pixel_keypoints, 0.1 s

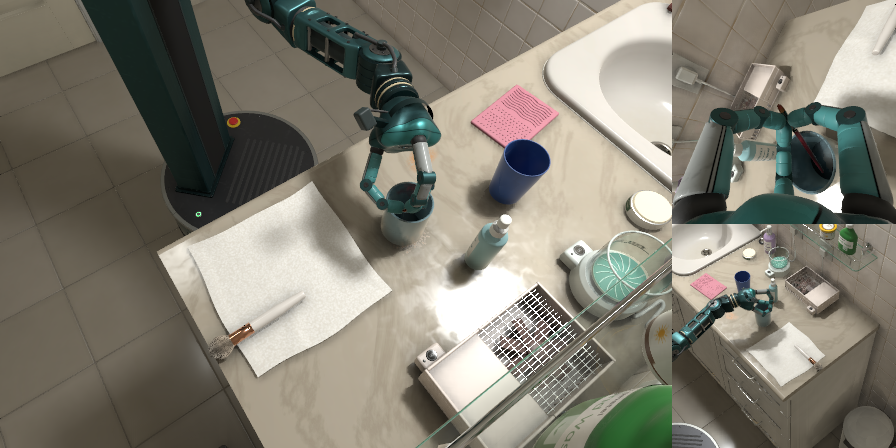R 103 -15 630, 6 100 -3, -32 5 95, 3, tips 0 -7 137, 12 7 137, -7 4 137. Camera 670, 2 -47 -88

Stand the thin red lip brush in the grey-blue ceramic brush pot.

R565363520574487524568487516t500504497i494496496m506496496
